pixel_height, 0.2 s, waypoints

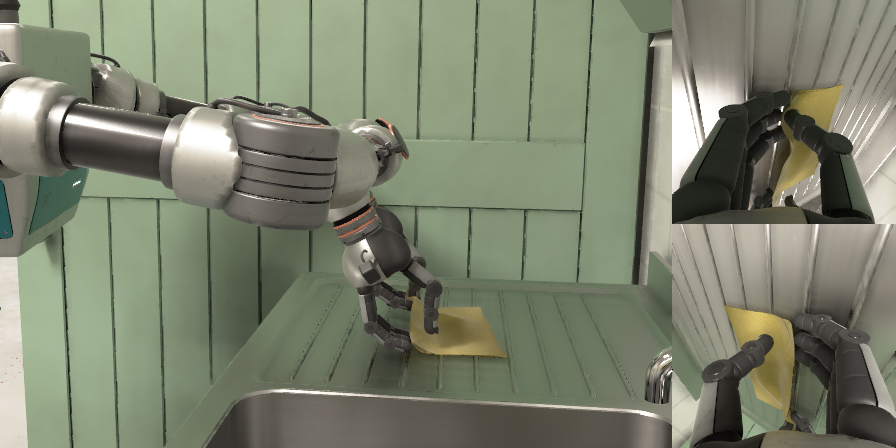R 108 351 1159, 49 87 -2, -87 49 3, 22, tips 0 -21 145, 23 19 147, 0 19 147, -23 18 147. L 112 355 1350, 49 87 -1, 87 -49 -3, 1, tips 0 9 146, 23 -3 146, 0 -9 148, -23 -2 147. Base. Camera 380, 0 18 98, 100 -1 0

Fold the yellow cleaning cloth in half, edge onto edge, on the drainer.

R411317045500500500501t500500500i500500500m500500500r500500500 L406295026500500500499t500494498i500500500m500506498r500503498 B500500500
